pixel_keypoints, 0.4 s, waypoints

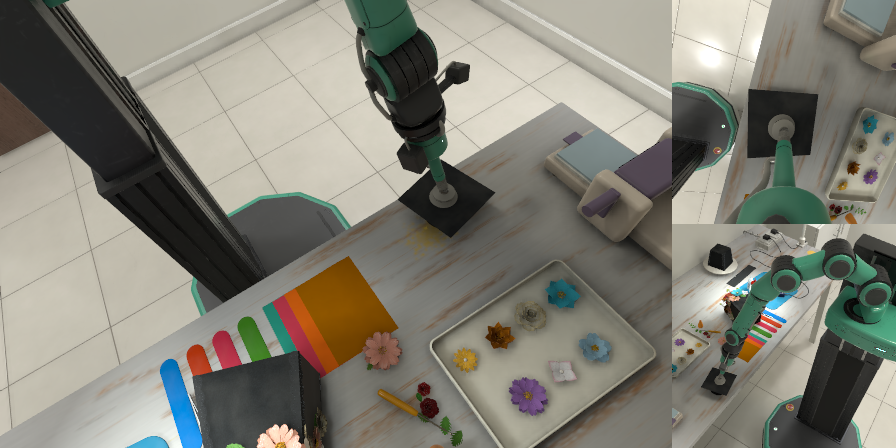R 182 -41 676, 40 52 76, 72 33 -61, 0. Camera 617, -17 -52 -84

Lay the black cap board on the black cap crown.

R595393500606461500616466499
